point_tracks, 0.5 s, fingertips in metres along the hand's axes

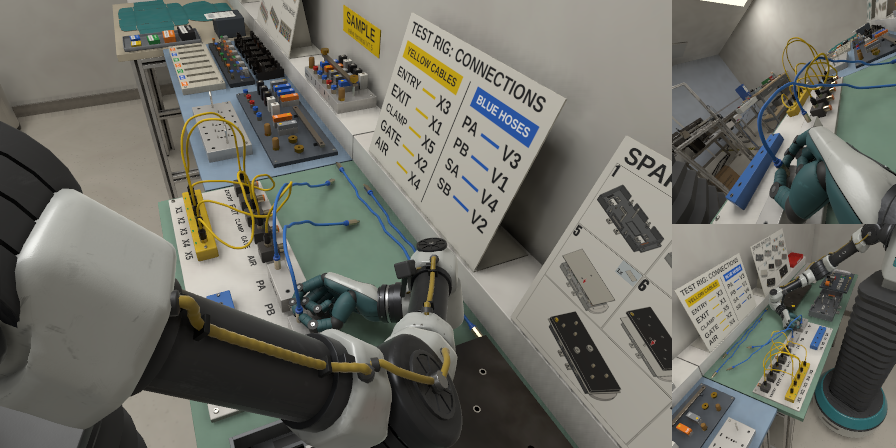R -63 152 732, -83 54 -13, -48 -60 64, 0, tips 23 37 105, 19 57 109, 6 45 62, -10 43 56, -22 42 51. Base. Camera 1480, 0 -77 -64
0: (357.9, 277.4, 0.748)
1: (297.3, 324.3, 0.726)
2: (291.9, 315.0, 0.739)
3 thumb: (0.023, 0.037, 0.105)
4 index: (0.019, 0.057, 0.109)
5 middle: (0.006, 0.045, 0.062)
6 ring: (-0.010, 0.043, 0.056)
7 little: (-0.022, 0.042, 0.051)
base: (0.000, 0.000, 0.000)

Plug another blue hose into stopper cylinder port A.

0: (361.2, 280.1, 0.751)
1: (301.0, 327.0, 0.729)
2: (295.6, 317.8, 0.742)
3 thumb: (0.021, 0.059, 0.089)
4 index: (0.024, 0.033, 0.090)
